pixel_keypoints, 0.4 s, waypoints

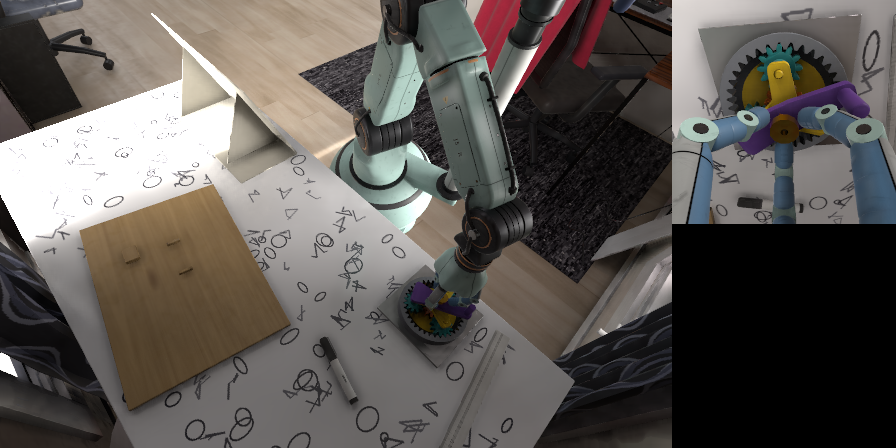R 217 148 749, -9 59 81, 14 81 -57, 29, tips 0 -23 147, 19 11 146, -20 11 146. Base. Camera 753, 9 -59 -80

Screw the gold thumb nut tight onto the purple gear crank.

R626563501597594494612618507t500501500i500500500m500500500 B500500500
